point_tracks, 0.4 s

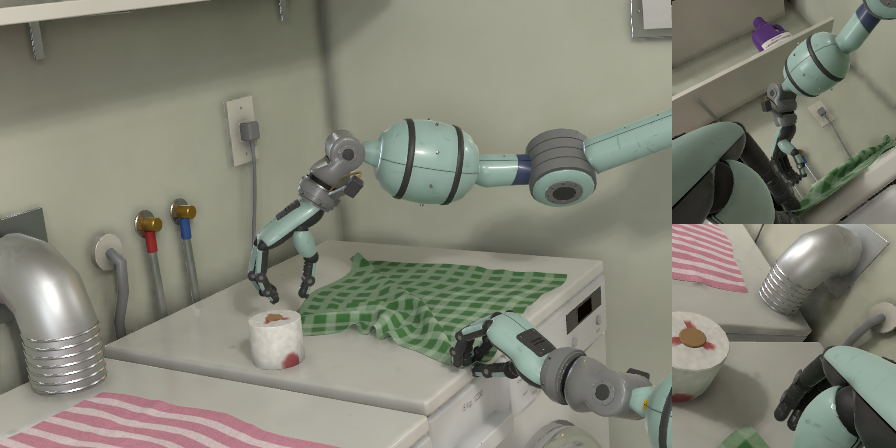R -70 99 1491, 10 96 25, -99 13 -11, 28, tips 15 25 124, 21 68 125, 4 68 125, -12 69 122. L 178 173 1289, -50 42 76, 43 88 -20, 0, tips 15 -37 125, 21 -51 126, 4 -53 126, -12 -56 122. Camera 501, -10 -97 -24
0: (278.0, 211.2, 1.460)
1: (303.4, 288.6, 1.493)
2: (270.9, 293.0, 1.488)
3: (0.015, 0.025, 0.124)
4: (0.021, 0.068, 0.125)
5: (0.004, 0.068, 0.125)
6: (-0.012, 0.069, 0.122)
10: (537.9, 327.3, 1.199)
11: (479.6, 367.4, 1.287)
12: (472.3, 352.9, 1.291)
13: (0.015, -0.037, 0.125)
14: (0.021, -0.051, 0.126)
15: (0.004, -0.053, 0.126)
16: (-0.012, -0.056, 0.122)

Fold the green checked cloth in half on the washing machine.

0: (277.9, 211.3, 1.461)
1: (303.4, 288.6, 1.493)
2: (270.7, 293.0, 1.488)
3: (0.015, 0.025, 0.125)
4: (0.021, 0.069, 0.126)
10: (538.4, 326.1, 1.199)
11: (480.1, 366.2, 1.288)
12: (472.8, 351.8, 1.292)
13: (0.015, -0.044, 0.125)
14: (0.021, -0.048, 0.125)
15: (0.004, -0.048, 0.126)
16: (-0.012, -0.047, 0.122)
